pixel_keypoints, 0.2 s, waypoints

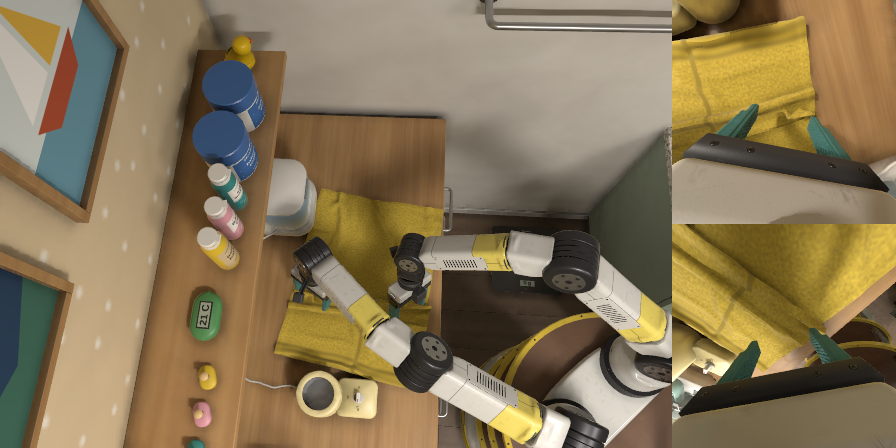R 194 233 1565, 5 63 78, 78 -51 36, 85. L -66 199 1605, -4 47 88, -78 -56 26, 85. Camera 2526, -8 -32 -94

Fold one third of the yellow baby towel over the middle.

R570595497552644502585613497 L475585498460590499493624498
